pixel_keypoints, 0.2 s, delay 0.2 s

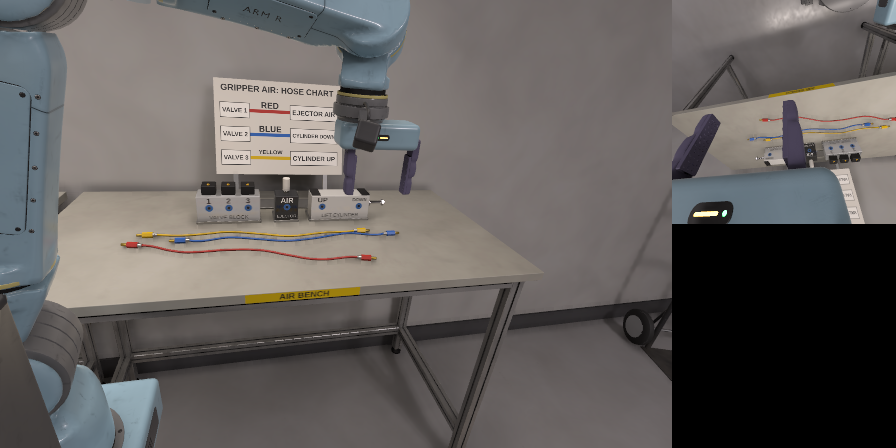R 23 -53 489, -8 91 42, -97 3 -25, 72. Base. Camera 472, 8 -91 -42

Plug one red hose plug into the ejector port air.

R526303501547441501484441501 B500445499
